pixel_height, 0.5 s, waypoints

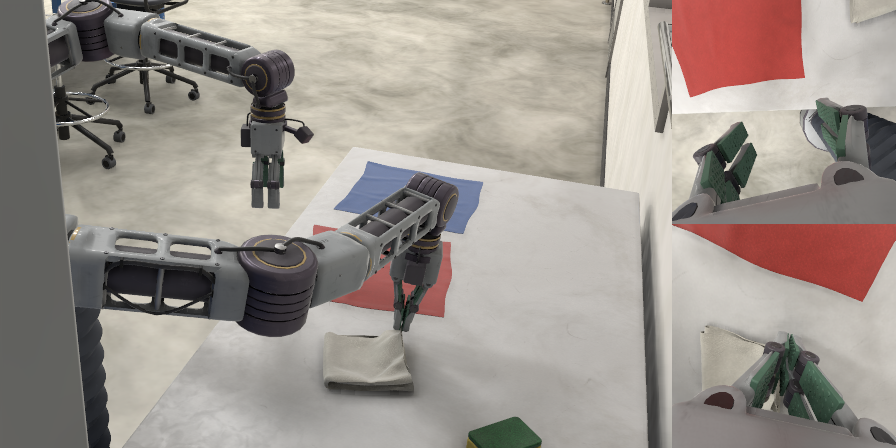R 162 837 1287, -10 99 1, 99 10 -11, 2. L -92 706 1492, 2 100 -3, -3 -3 -100, 87. Camera 889, 2 46 89, 100 -5 0

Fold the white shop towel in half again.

R403315051501500509498 L291228150482435485460
